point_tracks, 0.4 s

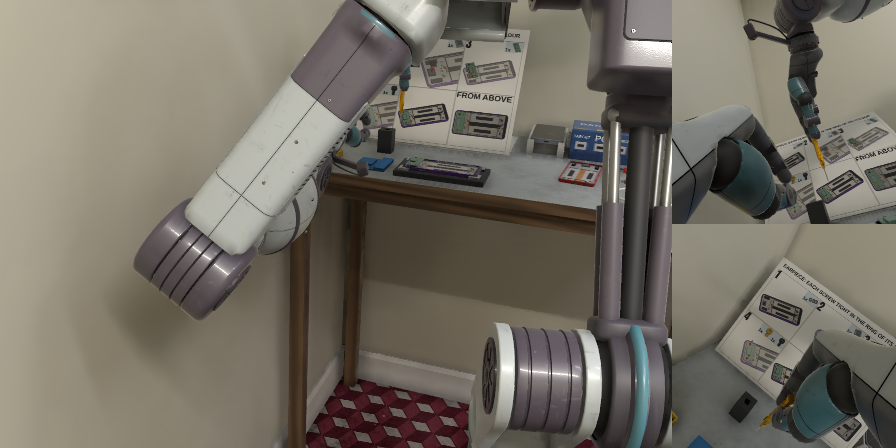R 146 -304 1500, -6 90 43, 14 -42 90, 0, tips 22 47 153, 24 70 155, 9 56 79. L 56 -201 1460, 43 5 90, 1 100 -5, 0, tips 22 -45 154, 25 -71 155, 9 -54 93. Base. Camera 1254, 3 -93 -37
0: (410.1, 20.9, 1.449)
1: (403.8, 80.1, 1.491)
2: (404.3, 77.9, 1.509)
3: (0.022, 0.047, 0.153)
4: (0.024, 0.070, 0.155)
5: (0.009, 0.056, 0.079)
10: (337.6, 114.7, 1.352)
11: (362.5, 130.2, 1.460)
12: (362.4, 120.6, 1.461)
13: (0.022, -0.045, 0.154)
14: (0.025, -0.071, 0.155)
15: (0.009, -0.054, 0.093)
base: (0.000, 0.000, 0.000)

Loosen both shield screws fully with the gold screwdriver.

0: (416.9, 29.2, 1.419)
1: (410.9, 89.4, 1.462)
2: (415.3, 87.4, 1.478)
3: (0.026, 0.065, 0.147)
4: (0.027, 0.051, 0.148)
10: (337.7, 115.2, 1.352)
11: (362.6, 130.9, 1.460)
12: (362.4, 121.0, 1.461)
14: (0.024, -0.071, 0.156)
15: (0.009, -0.055, 0.093)
